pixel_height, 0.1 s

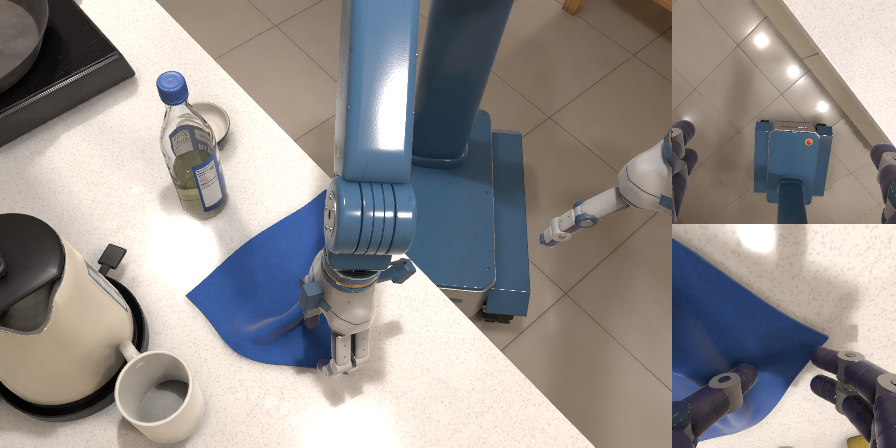R 1 729 269, -17 98 -14, 43 -5 -90, 40, tips 0 -29 146, 12 28 147, -12 28 147. L 309 577 320, 0 100 0, -100 0 8, 126, tips 0 75 145, 12 -74 147, -12 -74 147. Camera 765, 2 86 50, 100 -2 0

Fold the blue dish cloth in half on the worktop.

R323341025500500500502t500499500i500501500m500501500 L625240188
